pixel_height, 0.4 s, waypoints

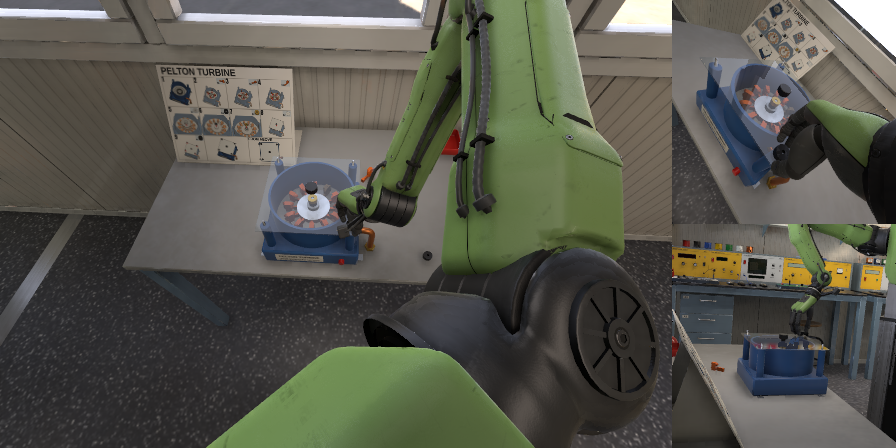R 35 568 365, 2 100 -2, -40 2 92, 30, tips 15 24 124, 24 69 125, 6 68 126, -10 40 66. Base. Head -37 57. Camera 743, 0 84 54, 100 0 0

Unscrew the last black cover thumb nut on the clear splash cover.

R350223174500500500486t500506500i500490500m500490500r500500500 B500500500
